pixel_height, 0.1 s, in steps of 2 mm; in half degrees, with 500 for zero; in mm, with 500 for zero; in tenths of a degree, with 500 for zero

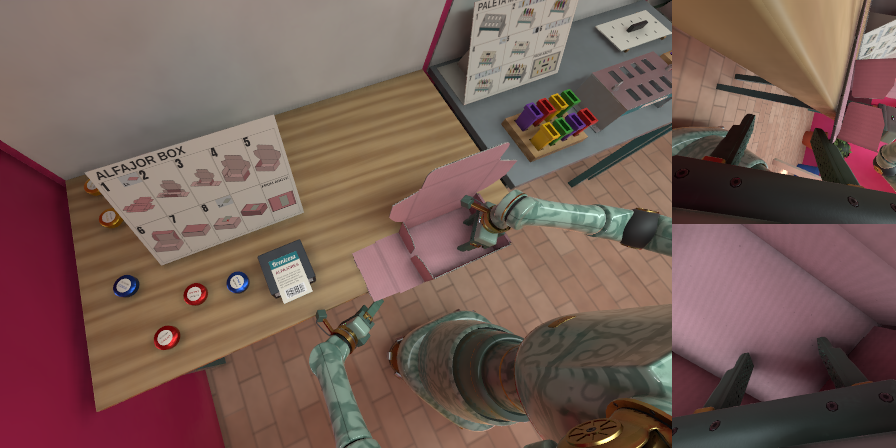R 405 820 288, -13 99 5, 35 0 94, 76. L 128 879 92, 60 47 65, 44 -87 22, 66. Base. Camera 1636, 3 93 36, 100 -3 0

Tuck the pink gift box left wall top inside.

R464235404500500500501 L372301393500500501501
